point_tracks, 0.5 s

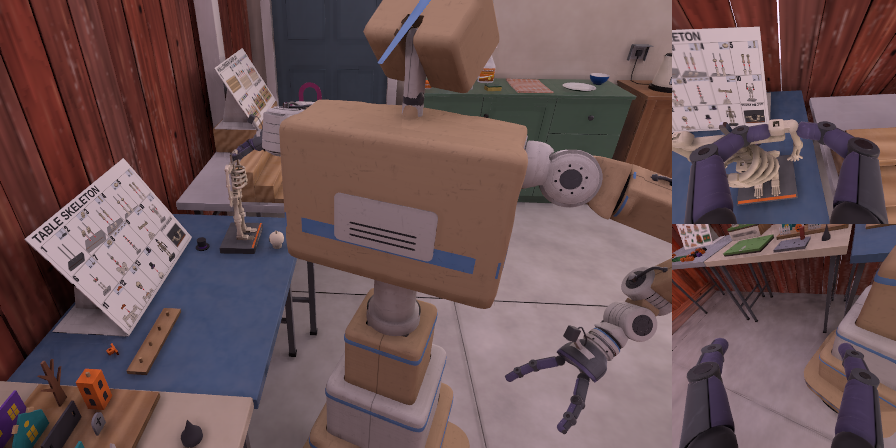R 383 334 843, -78 62 -3, -25 -27 93, 126, tips 0 -74 146, 0 74 147. L -341 -232 1473, -87 36 34, 11 -54 84, 26, tips 0 21 130, 0 -21 130. Base. Camera 881, -1 -85 -53
0: (583.0, 357.8, 0.847)
1: (563.3, 424.0, 0.775)
2: (511.3, 375.1, 0.911)
3: (0.000, -0.074, 0.146)
4: (0.000, 0.074, 0.147)
10: (262.2, 138.5, 1.432)
11: (234.9, 150.9, 1.492)
12: (230.8, 156.4, 1.454)
13: (0.000, 0.021, 0.130)
14: (0.000, -0.021, 0.130)
base: (0.000, 0.000, 0.000)

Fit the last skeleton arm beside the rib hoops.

0: (583.0, 357.8, 0.847)
1: (563.3, 424.1, 0.775)
2: (511.3, 375.3, 0.911)
10: (262.2, 138.5, 1.432)
11: (235.3, 150.4, 1.496)
12: (230.4, 156.9, 1.451)
13: (0.000, 0.026, 0.130)
14: (0.000, -0.026, 0.130)
